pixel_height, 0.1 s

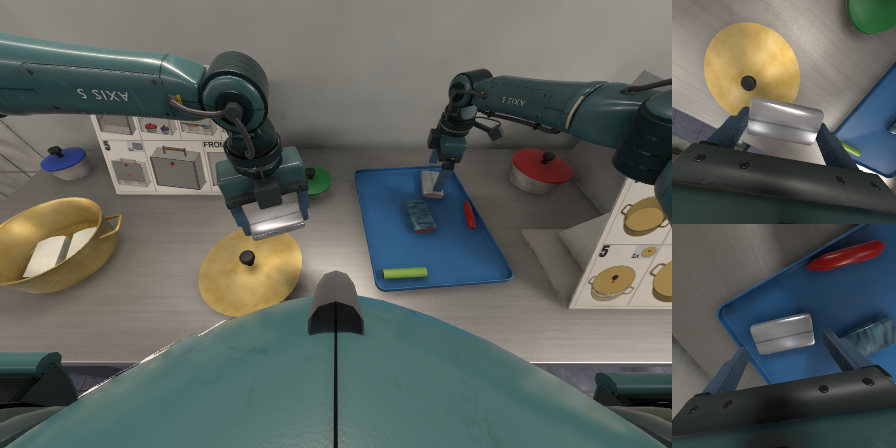R 264 419 502, 0 100 0, -15 0 -99, 103. L -103 324 263, 0 100 0, 94 0 35, 88. Base. Head 0 52. Camera 475, 0 79 62, 100 0 0

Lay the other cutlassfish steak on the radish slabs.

R435172053 L275218152500500500497 B500500500
